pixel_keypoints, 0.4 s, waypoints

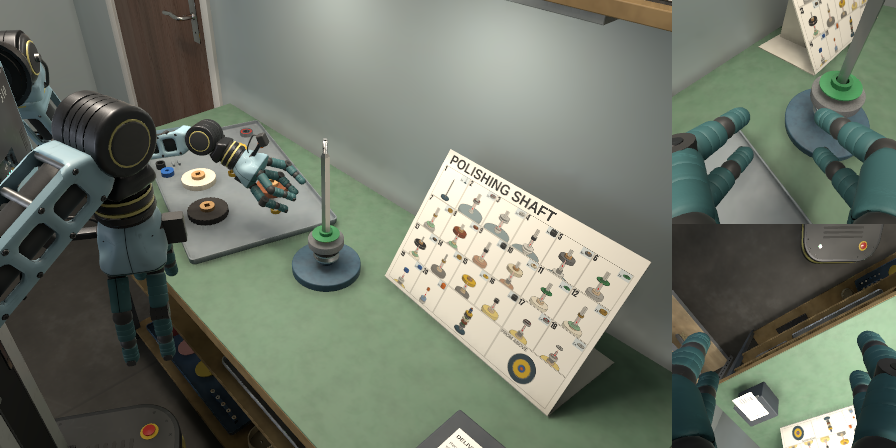R -210 94 636, -1 80 60, -20 -59 78, 112, tips 19 -66 131, 19 66 131, -19 66 131, -19 -66 131. L -98 -67 1221, 83 54 13, -25 58 -77, 50, tips 19 31 131, 19 -34 131, -19 -34 131, -19 33 131. Base. Camera 812, 0 -80 -60

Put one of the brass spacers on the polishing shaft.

R294496500313687500320565500 L394404556440445581441427569t500491499i500514498m500514498r500486498 B500500500
